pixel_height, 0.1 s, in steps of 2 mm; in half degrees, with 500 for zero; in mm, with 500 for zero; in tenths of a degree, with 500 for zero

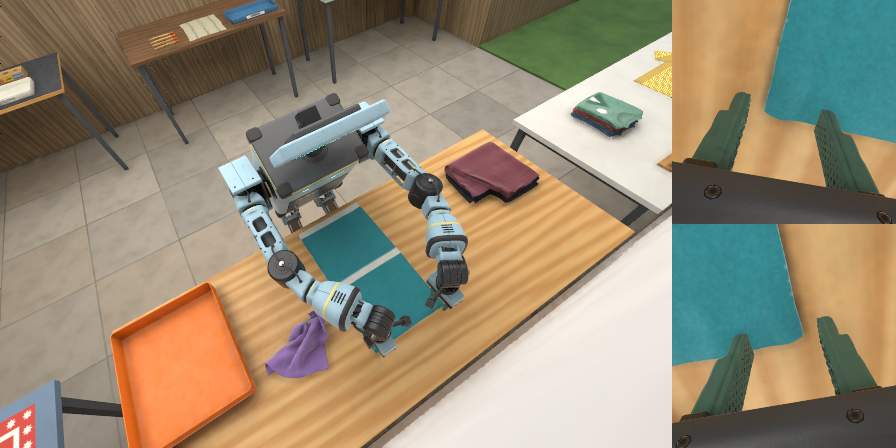R 51 1029 238, 1 100 -2, 52 -2 -85, 50. L 268 1029 374, 2 100 -2, -52 2 85, 50. Base. Camera 1874, -7 82 56, 100 8 0

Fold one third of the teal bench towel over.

R377343416502500501500 L438301415503500502500 B500500500
